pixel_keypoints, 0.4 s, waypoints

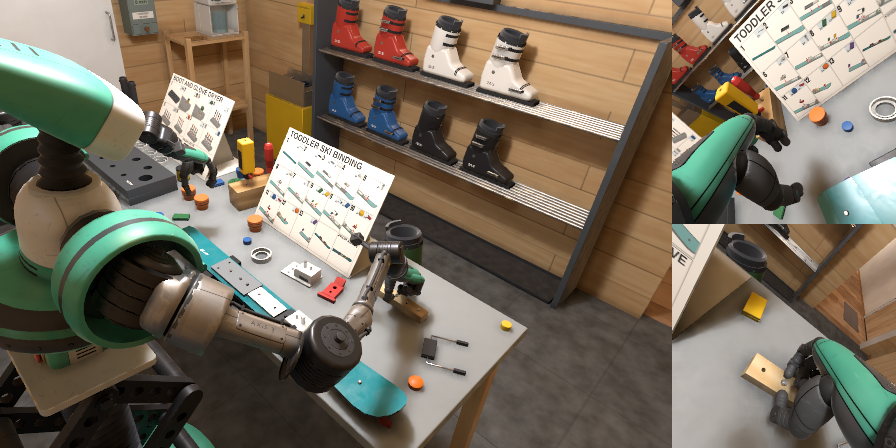R 152 188 1177, -10 85 52, 70 -31 64, 8, tips 18 31 106, 18 63 108, 6 43 74, -10 40 66, -21 39 60. L -381 -105 1297, -5 83 55, -71 36 -61, 52, tips 15 -13 124, 24 -80 125, 6 -80 126, -10 -40 66, -21 -39 59. Base. Camera 817, 5 -83 -55

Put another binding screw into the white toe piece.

R567552500556612502561607497t500505500i500498500m500500500r500500500l500500500 L359383500351450498376436502t500500500i500501500m500499500l500500500 B500500500
